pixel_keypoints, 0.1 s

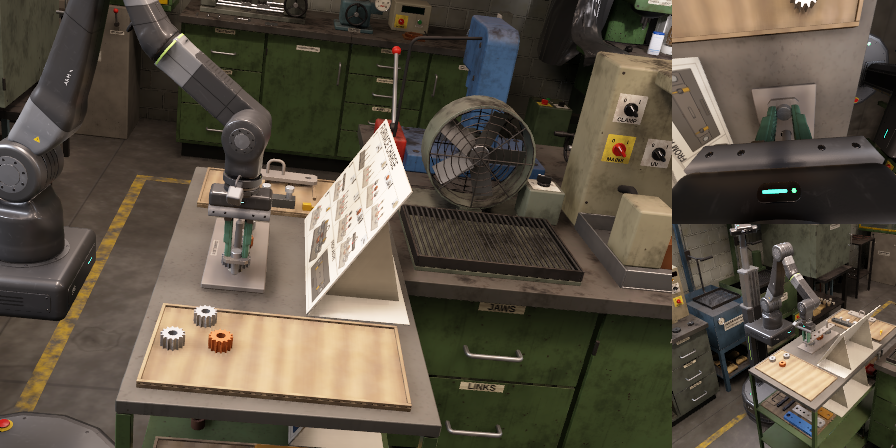R -185 48 1438, -13 90 41, -99 -10 -9, 21. Base. Camera 737, 13 -90 -41

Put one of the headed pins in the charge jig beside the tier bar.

R405450500414540501386536500 B500500500
